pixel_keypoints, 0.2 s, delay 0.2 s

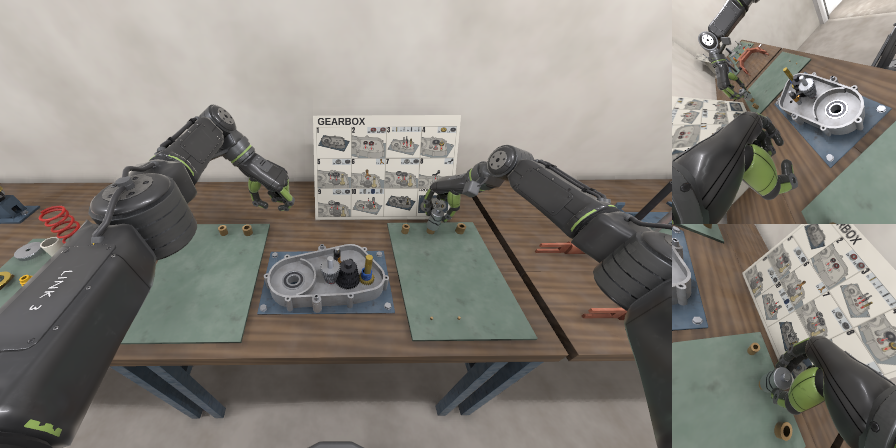R 278 -28 736, 0 73 68, -65 -52 56, 27, tips 15 25 124, 25 67 126, 6 66 125, -10 41 60, -21 39 55. L -153 -35 664, 0 73 68, -97 -15 16, 13, tips 18 -27 106, 17 -67 108, 7 -44 74, -10 -40 66, -22 -39 60. Base. Head 0 43. Camera 555, 0 -73 -69

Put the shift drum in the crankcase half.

R615417479607479487597470476t503522494i498487496m500492497r500501496l500501497 L429414499431476501445479499t500500500i500500499m500500500r500500500l500500500 B500500500 E501500
